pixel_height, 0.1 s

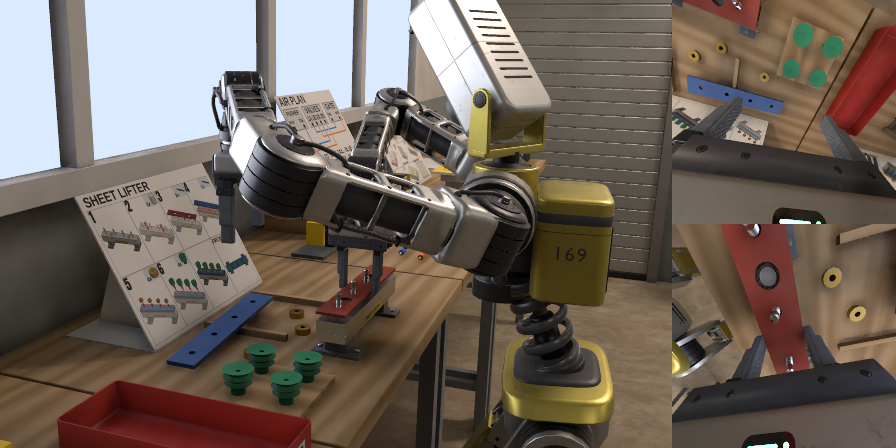R 52 430 1305, 0 100 0, -93 0 36, 53. L -141 278 1120, 0 100 0, -27 0 -96, 110. Base. Camera 526, 0 24 97, 100 -2 0

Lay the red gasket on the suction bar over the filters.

R358285091500500500490 B500500500
